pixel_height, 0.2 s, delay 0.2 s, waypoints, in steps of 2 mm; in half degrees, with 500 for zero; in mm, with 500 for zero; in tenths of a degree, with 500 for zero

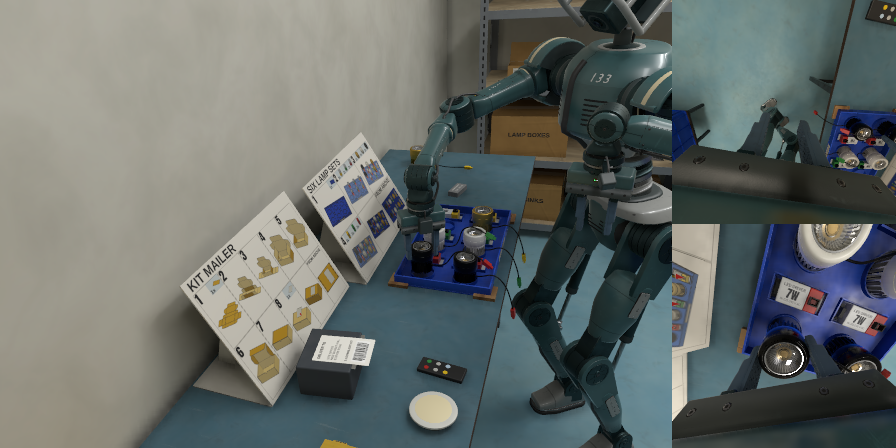R 148 733 1185, 0 100 0, 99 0 17, 58. L 453 548 931, 0 100 0, -85 0 53, 39. Base. Camera 1605, -5 47 88, 100 10 0

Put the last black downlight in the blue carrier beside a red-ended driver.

R421252435500500500494 L593225529500501501500 B500500500
